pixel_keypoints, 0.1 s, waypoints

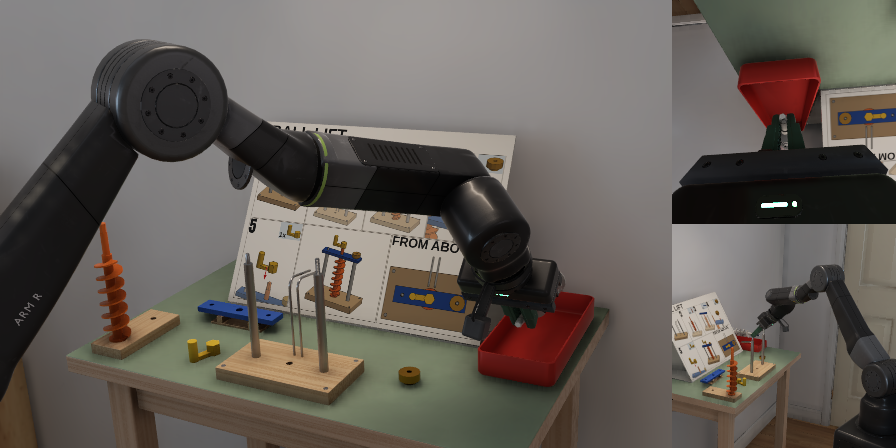R 240 118 1100, 35 52 78, -88 -10 46, 8. Camera 531, -5 -95 -31

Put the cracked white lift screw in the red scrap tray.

R668591506693658507679654504
